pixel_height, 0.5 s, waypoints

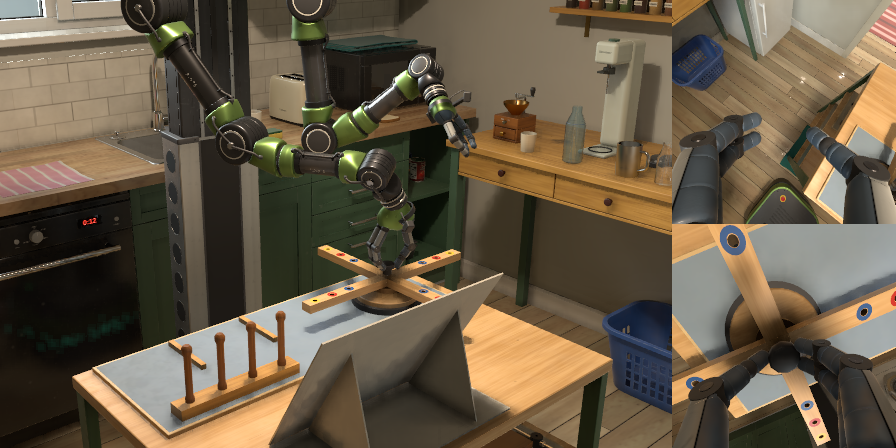R 125 739 1780, -14 99 -6, -90 -16 -40, 27, tips 0 -24 145, 12 20 146, -12 21 146. L 342 535 2065, 55 82 -17, -30 0 -95, 49, tips 0 34 145, 12 -33 147, -12 -32 146. Base. Camera 847, 0 34 94, 100 0 0

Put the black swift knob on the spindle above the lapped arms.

R387263106500473500506t500496500i500503500m500503500 L466147312500500500501t500500500i500500500m500500500 B500500500
